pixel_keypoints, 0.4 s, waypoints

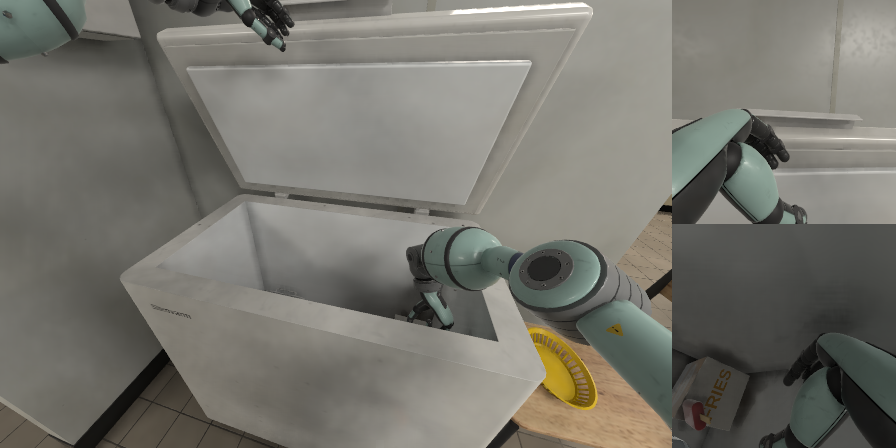R 229 290 636, -39 85 35, 80 50 -33, 40, tips 15 9 124, 15 84 126, 6 43 74, -10 40 66. L -94 -331 414, 75 37 55, -7 87 -48, 52, tips 15 -13 125, 21 -80 126, 4 -80 125, -13 -81 121. Camera 1192, 0 -86 -52

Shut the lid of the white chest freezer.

R614595466i500501500m500501499r500501500 L366100444438183454446158452t500500500i500501500m500500500r500500500
